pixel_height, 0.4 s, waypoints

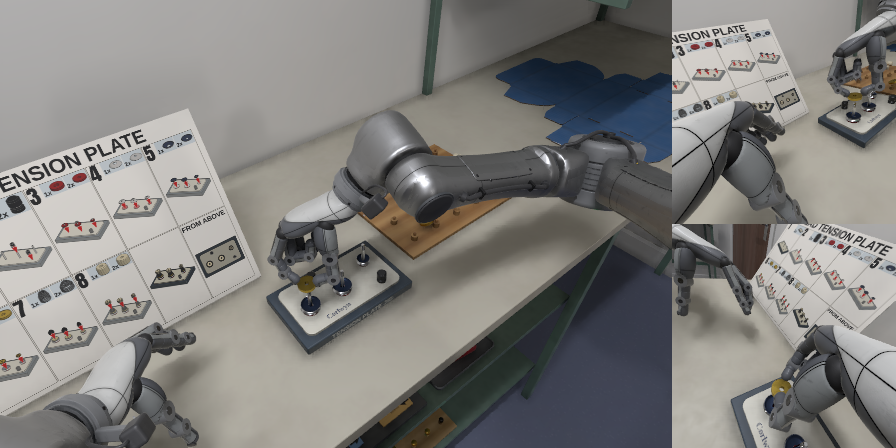R -62 512 428, -5 95 -30, -97 2 22, 9, tips 17 34 122, 19 69 124, 7 48 69, -11 45 62. L -206 523 277, 38 89 26, 31 15 -94, 104, tips 9 10 133, 25 -112 135, 6 -113 135, -11 -113 131. Base. Camera 601, -3 68 73, 100 4 0

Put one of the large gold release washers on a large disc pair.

R307284083500500500491t500504499i501496498m500500500r500500500 L186384078500500500500
